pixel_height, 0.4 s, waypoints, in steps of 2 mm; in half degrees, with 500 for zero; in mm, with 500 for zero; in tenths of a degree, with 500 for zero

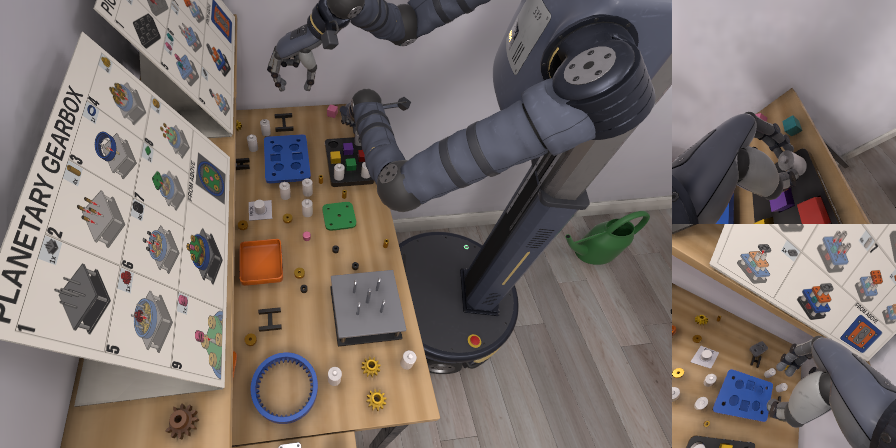R -75 608 791, 0 100 0, -100 0 10, 40, tips 15 19 124, 24 74 126, 6 74 125, -10 40 66, -21 39 59. L 93 857 900, 2 100 1, 16 1 -99, 20, tips 15 -27 124, 24 -63 125, 6 -62 125, -10 -43 56, -22 -42 51. Base. Camera 1710, 2 83 56, 100 -3 0

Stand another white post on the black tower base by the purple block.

R294083551499501500499t500500500i500500500m500499500r500500500l500500500 L359132426499500500509t500505500i500495500m501495500r500501500l500500500 B500500500
